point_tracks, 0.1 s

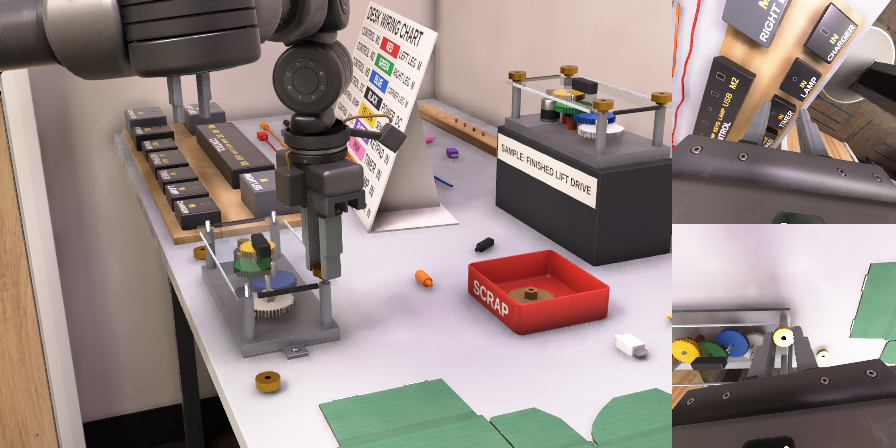R -14 43 980, 4 94 34, 51 27 -81, 24. L -229 -177 1416, 4 94 35, -81 23 -55, 35. Base. Camera 1272, -3 -94 -35
0: (316.9, 156.4, 0.940)
1: (312.3, 255.9, 0.998)
2: (332.2, 268.1, 0.963)
10: (183.6, 35.2, 1.375)
11: (175.0, 114.5, 1.401)
12: (206.0, 108.9, 1.431)
base: (0.000, 0.000, 0.000)

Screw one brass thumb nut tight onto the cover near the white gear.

0: (316.6, 157.2, 0.941)
1: (316.3, 256.1, 1.000)
2: (327.6, 268.6, 0.965)
10: (183.6, 35.3, 1.376)
11: (175.1, 114.5, 1.402)
12: (206.0, 108.9, 1.432)
